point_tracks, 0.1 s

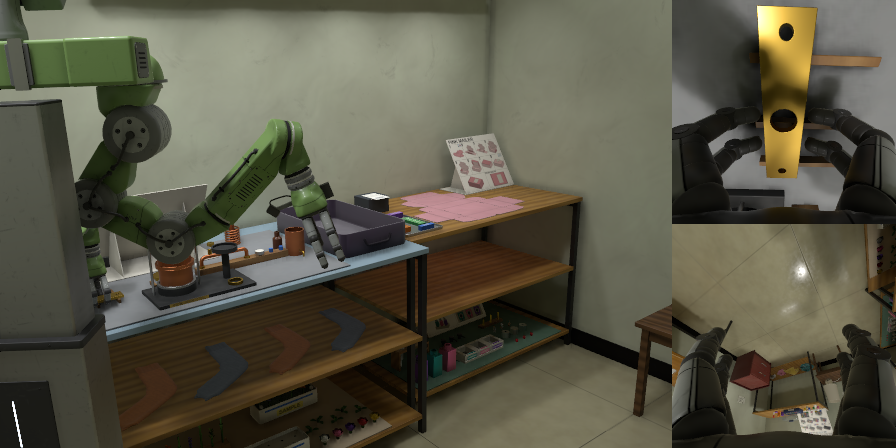R -15 52 1281, 37 89 27, -9 -26 96, 126, tips 18 -74 147, 18 74 147, -18 74 147, -18 -74 147. L -705 234 1761, 4 96 26, -57 -19 80, 47, tips 18 31 131, 18 -32 130, -18 -32 131, -18 32 130. Base. Camera 1454, -4 -96 -26
0: (306.7, 196.8, 1.248)
1: (330.9, 257.7, 1.211)
2: (325.8, 237.3, 1.351)
3: (0.018, -0.074, 0.147)
4: (0.018, 0.074, 0.147)
5: (-0.018, 0.074, 0.147)
6: (-0.018, -0.074, 0.147)
10: (90.5, 263.7, 1.729)
11: (93.9, 298.7, 1.788)
12: (99.5, 305.5, 1.735)
13: (0.018, 0.031, 0.131)
14: (0.018, -0.032, 0.130)
15: (-0.018, -0.032, 0.131)
16: (-0.018, 0.032, 0.130)
base: (0.000, 0.000, 0.000)

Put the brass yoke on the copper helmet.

0: (306.6, 196.9, 1.248)
1: (330.9, 257.7, 1.211)
2: (325.8, 237.4, 1.351)
10: (90.2, 263.7, 1.728)
11: (93.8, 299.0, 1.785)
12: (99.0, 305.3, 1.735)
13: (0.018, 0.027, 0.131)
14: (0.018, -0.027, 0.130)
15: (-0.018, -0.027, 0.131)
16: (-0.018, 0.027, 0.130)
